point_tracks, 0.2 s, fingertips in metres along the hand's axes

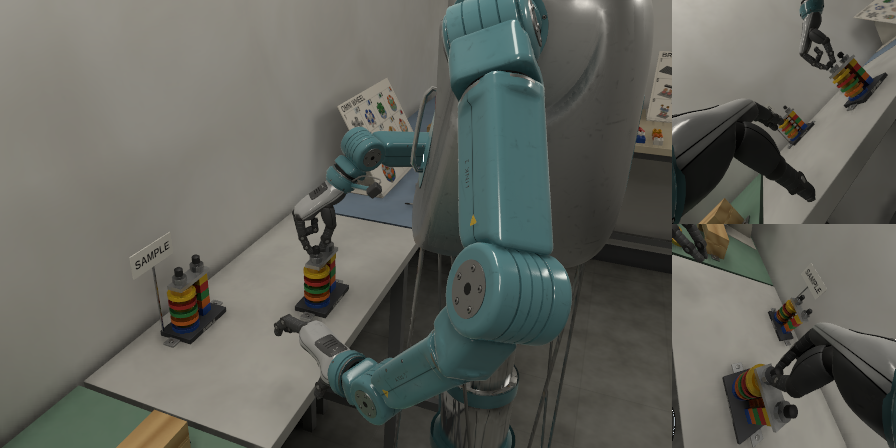R -43 47 1205, 2 89 46, -98 11 -17, 2, tips 14 34 124, 17 56 125, 7 45 63. L -56 223 978, -41 48 78, 49 83 -25, 96, tips 15 12 123, 21 -106 124, 4 -106 125. Base. Camera 710, 0 -90 -44
0: (311.5, 192.1, 1.150)
1: (319.1, 245.6, 1.207)
2: (308.5, 246.8, 1.203)
3 thumb: (0.014, 0.034, 0.124)
4 index: (0.017, 0.056, 0.125)
5 middle: (0.007, 0.045, 0.063)
10: (330.5, 334.7, 0.884)
11: (318.2, 390.7, 0.963)
12: (284.5, 327.8, 0.992)
13 thumb: (0.015, 0.012, 0.123)
14 index: (0.021, -0.106, 0.124)
15 middle: (0.004, -0.106, 0.125)
base: (0.000, 0.000, 0.000)

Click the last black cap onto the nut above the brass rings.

0: (311.8, 194.6, 1.152)
1: (319.3, 247.8, 1.209)
2: (309.6, 249.0, 1.206)
3 thumb: (0.020, 0.061, 0.112)
4 index: (0.021, 0.030, 0.112)
5 middle: (0.007, 0.045, 0.064)
10: (330.3, 334.8, 0.884)
11: (318.0, 390.7, 0.963)
12: (284.2, 327.9, 0.992)
